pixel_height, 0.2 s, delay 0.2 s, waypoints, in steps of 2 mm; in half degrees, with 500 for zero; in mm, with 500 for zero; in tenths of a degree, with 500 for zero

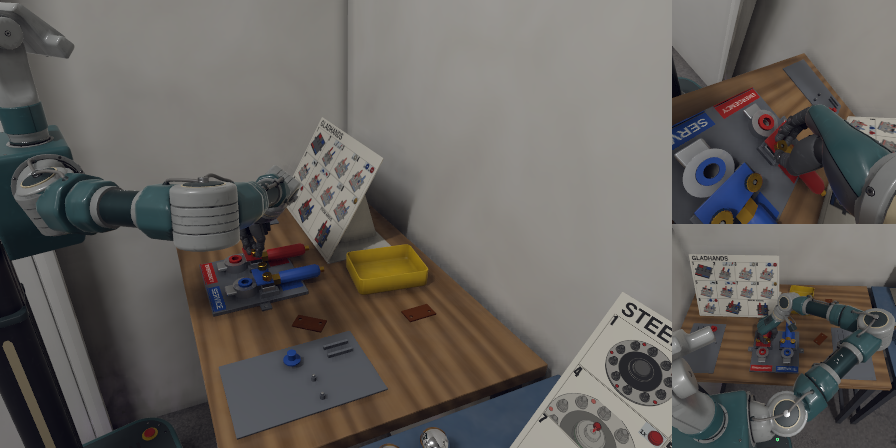R -201 588 996, 1 100 -2, -65 2 76, 10, tips 14 35 123, 24 60 125, 6 61 124, -10 41 57, -21 40 52. Base. Camera 1530, 0 46 89, 100 1 0

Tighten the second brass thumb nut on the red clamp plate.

R255250471501577499490t504516495i498490497m500492497r499501499l500500500 B500500500
